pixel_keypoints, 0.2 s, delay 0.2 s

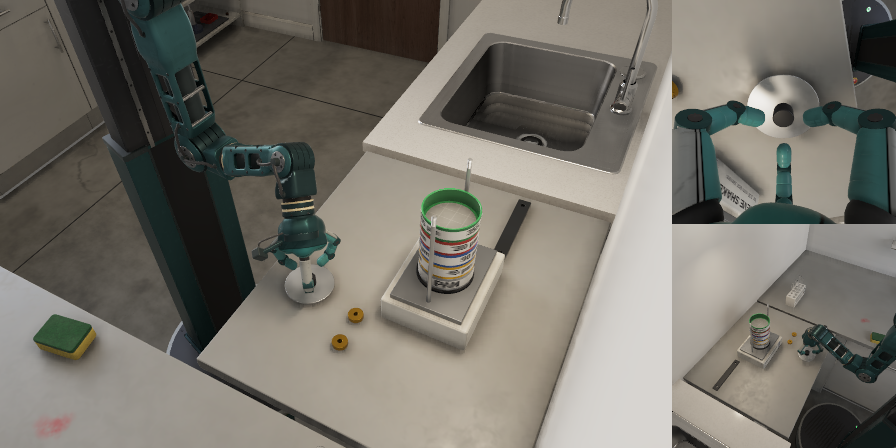R -56 98 1172, 7 70 71, -10 -70 71, 47, tips 0 -32 137, 28 16 136, -28 16 136. Base. Camera 932, -7 -71 -71

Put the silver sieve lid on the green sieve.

R466520512472602509470561512t500500500i501500500m500500500 B500500500
